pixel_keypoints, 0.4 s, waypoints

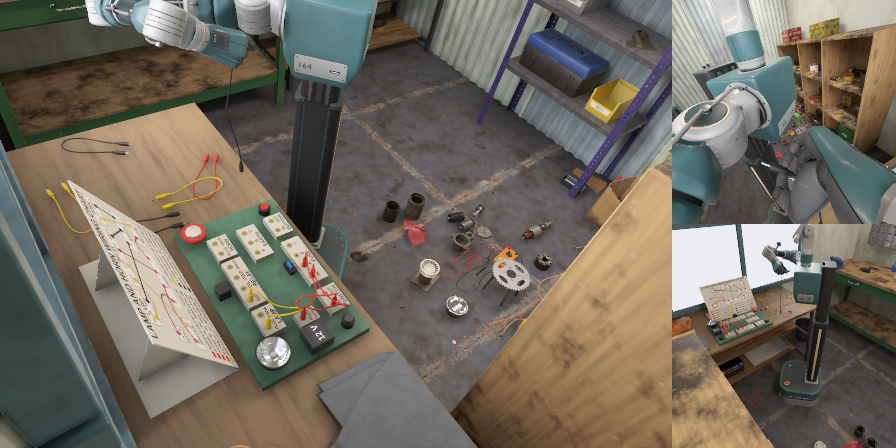R -232 -408 1157, -4 -11 99, 99 15 6, 1, tips 18 34 106, 19 55 108, 6 45 63, -10 43 56, -22 42 51. Base. Camera 1791, 14 -66 -74

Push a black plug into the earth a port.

R391217500397237500402239499t501505498i501494497m500500501r500499500l500500500
